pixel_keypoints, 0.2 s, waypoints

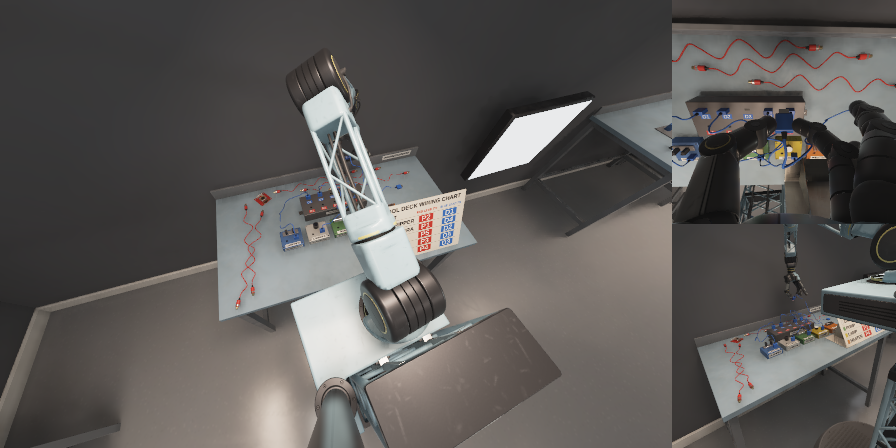R 57 -355 1147, 4 55 83, 97 -23 11, 20, tips 0 -22 176, 30 94 176, 0 21 177, -30 106 172. Camera 1889, 0 -53 -85

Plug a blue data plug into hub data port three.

R505372516503406509508403508t500516494i500501500m500475490r500502499
